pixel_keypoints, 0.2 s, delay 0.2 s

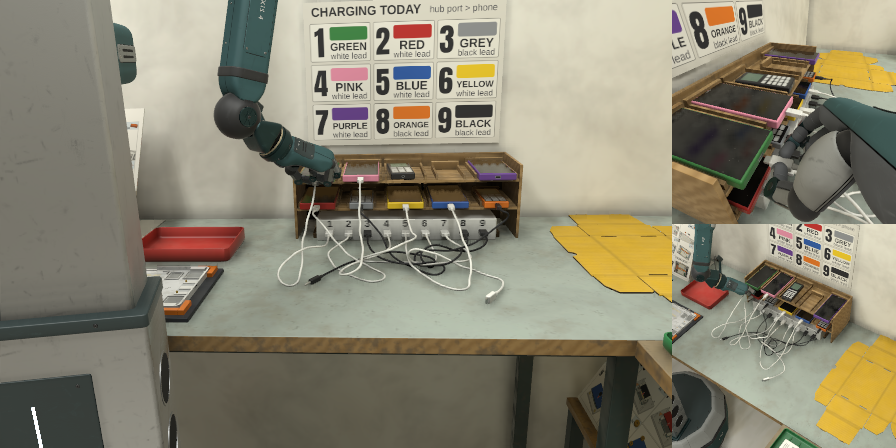R -37 -75 1083, 5 55 83, 100 0 -6, 2, tips 18 34 107, 19 56 108, 7 45 63. Base. Camera 1178, -3 -96 -29

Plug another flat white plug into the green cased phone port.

R476378503476440502484440502t502520487i504481486m500500500 B500500500
